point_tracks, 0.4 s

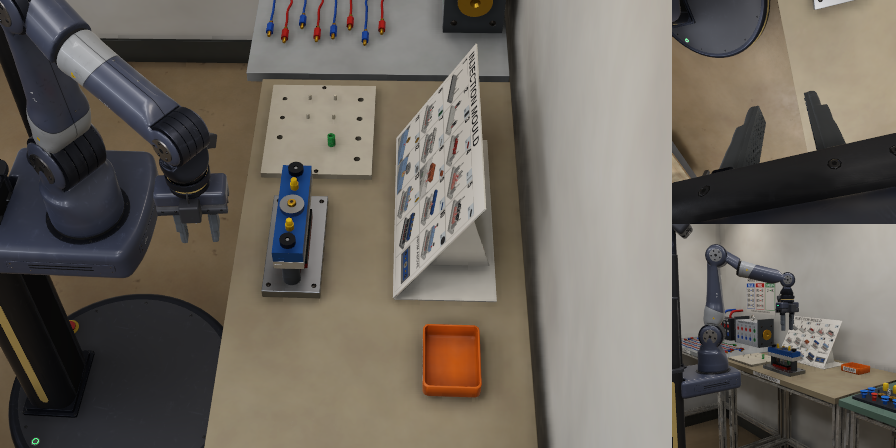R -224 16 1636, 3 65 76, 100 -4 -1, 40. Base. Camera 1523, -4 -64 -77
0: (188.6, 183.1, 1.544)
1: (180.8, 233.2, 1.636)
2: (217.1, 231.9, 1.636)
base: (0.000, 0.000, 0.000)

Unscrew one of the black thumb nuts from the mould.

0: (242.8, 173.0, 1.599)
1: (236.3, 214.1, 1.702)
2: (264.0, 228.8, 1.678)
